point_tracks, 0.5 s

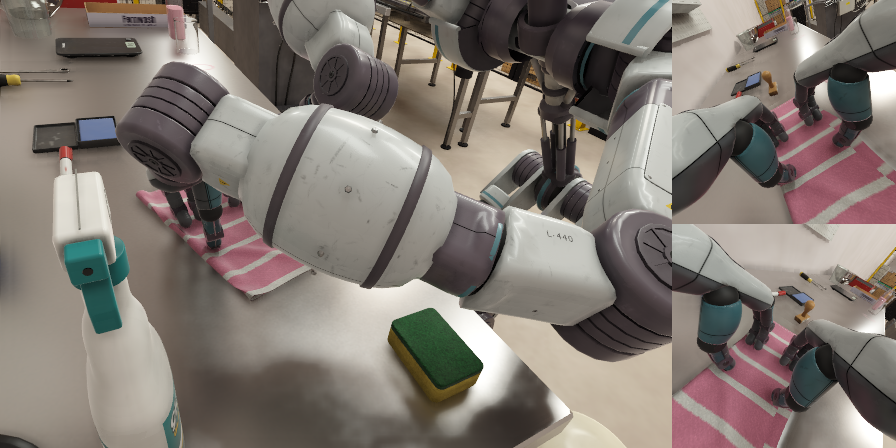R -131 -32 675, -23 85 47, -80 -44 40, 45, tips 22 26 153, 30 91 154, 6 90 154. L -193 0 618, 1 73 68, 60 54 -59, 44, tips 21 -26 153, 30 -90 155, 6 -89 154. Camera 404, 11 -80 -58
0: (264.1, 130.3, 0.618)
1: (267.5, 211.4, 0.662)
2: (237.8, 194.3, 0.688)
3: (0.022, 0.026, 0.153)
4: (0.030, 0.091, 0.154)
5: (0.006, 0.090, 0.154)
10: (180.4, 153.2, 0.537)
11: (211.4, 235.3, 0.599)
12: (192.9, 211.6, 0.637)
13: (0.021, -0.026, 0.153)
14: (0.030, -0.090, 0.155)
15: (0.006, -0.089, 0.154)

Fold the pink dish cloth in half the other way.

0: (261.4, 130.5, 0.614)
1: (265.2, 212.2, 0.657)
2: (235.4, 194.8, 0.683)
3: (0.021, 0.026, 0.153)
5: (0.006, 0.091, 0.155)
10: (175.7, 153.0, 0.534)
11: (208.3, 235.6, 0.597)
12: (189.4, 211.5, 0.635)
14: (0.030, -0.090, 0.154)
15: (0.006, -0.091, 0.155)
